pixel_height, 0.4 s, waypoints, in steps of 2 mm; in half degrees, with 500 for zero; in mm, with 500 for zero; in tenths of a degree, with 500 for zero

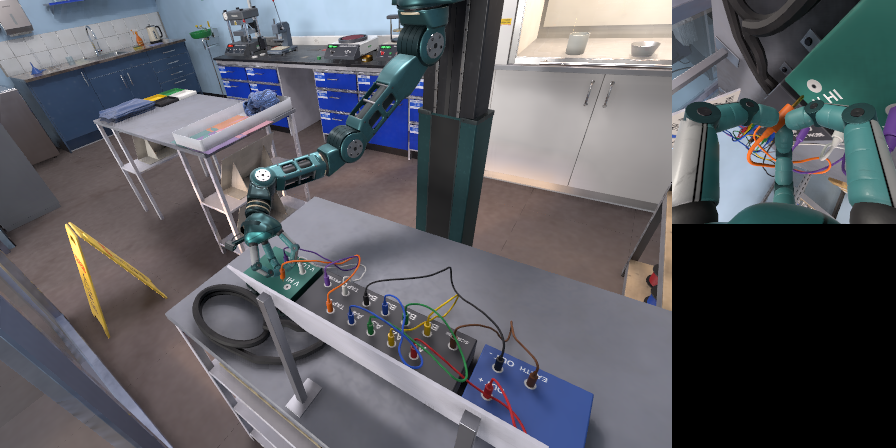R -200 575 579, 36 75 -56, 55 32 77, 9, tips 0 -15 137, 9 5 134, -12 7 137. Base. Camera 1503, -7 60 79, 99 12 0

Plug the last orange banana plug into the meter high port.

R284278455500500500497t500503499i500499499m503496497 B500500500
